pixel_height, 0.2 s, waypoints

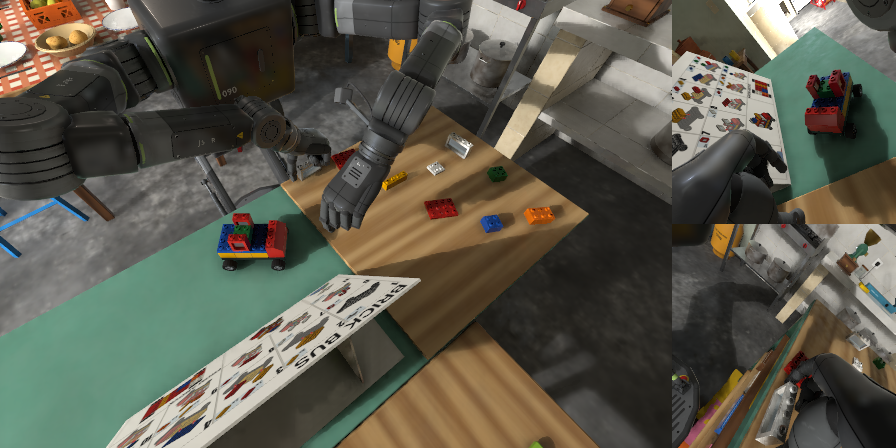R -66 557 527, 0 100 0, 76 0 65, 54, tips 15 0 125, 15 93 126, 6 44 74, -10 40 66, -22 39 60. L 10 480 328, 0 100 0, 70 0 72, 28, tips 15 -17 124, 15 -77 125, 7 -43 74, -10 -40 66, -22 -39 60. Base. Camera 592, 0 84 55, 100 1 0

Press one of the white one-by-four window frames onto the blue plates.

R309166034500500500485t500512500i500489500m500500499r500500500l501500499 L342216112500500500501t500499500i500500500m500500499r500500500l500500500 B500500500
